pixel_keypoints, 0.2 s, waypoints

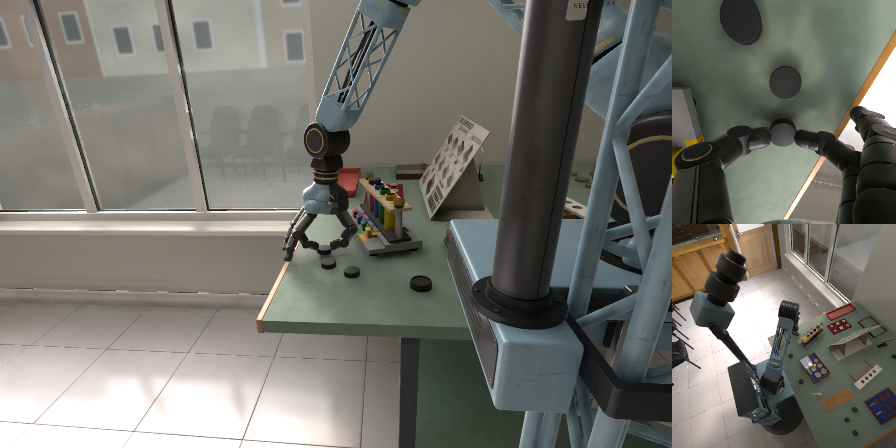R -31 61 974, -4 93 36, -98 3 -19, 27, tips 0 -28 159, 30 94 176, 0 23 161, -30 95 176. Base. Camera 441, -5 -93 -38

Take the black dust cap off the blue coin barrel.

R488471501493536500481536503t500508496i500500500m500488494r500500500 B500500500
